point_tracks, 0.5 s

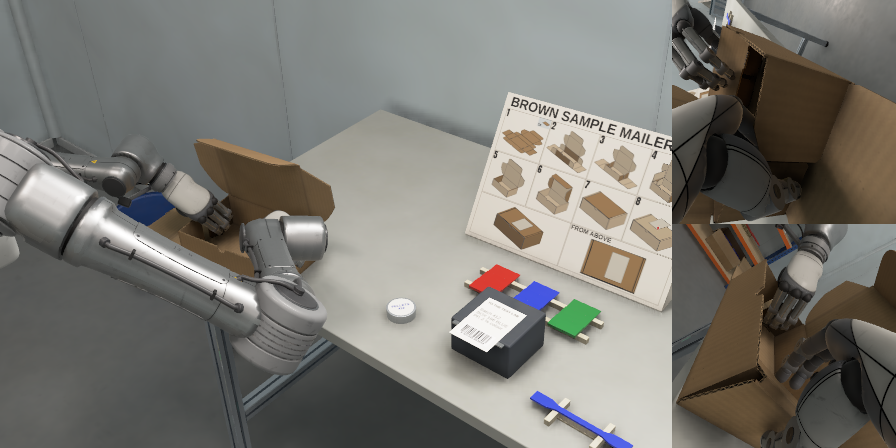R -95 58 1668, 22 42 88, -68 -58 45, 51, tips 14 21 134, 25 87 135, 6 90 136, -11 85 132. L -254 6 1834, 43 44 79, -72 -36 60, 0, tips 18 -44 134, 21 -57 135, 6 -56 134, -12 -55 131. Base. Camera 1846, -8 -82 -57
0: (268.1, 227.3, 1.562)
1: (298.3, 263.5, 1.652)
2: (274.4, 241.9, 1.683)
3: (0.014, 0.021, 0.134)
4: (0.025, 0.087, 0.135)
5: (0.006, 0.090, 0.136)
6: (-0.011, 0.085, 0.132)
10: (184.5, 200.1, 1.739)
11: (213.6, 224.3, 1.840)
12: (219.5, 227.6, 1.828)
13: (0.018, -0.044, 0.134)
14: (0.021, -0.057, 0.135)
15: (0.006, -0.056, 0.134)
16: (-0.012, -0.055, 0.131)
base: (0.000, 0.000, 0.000)

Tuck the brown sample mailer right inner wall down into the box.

0: (276.1, 232.9, 1.576)
1: (309.9, 255.1, 1.677)
2: (282.1, 235.3, 1.701)
3: (0.013, 0.016, 0.134)
4: (0.025, 0.085, 0.135)
5: (0.006, 0.085, 0.136)
6: (-0.011, 0.086, 0.132)
10: (185.0, 203.2, 1.745)
11: (213.3, 227.3, 1.846)
12: (219.2, 230.7, 1.834)
13: (0.021, -0.074, 0.119)
14: (0.021, -0.040, 0.127)
15: (0.006, -0.049, 0.131)
16: (-0.011, -0.052, 0.130)
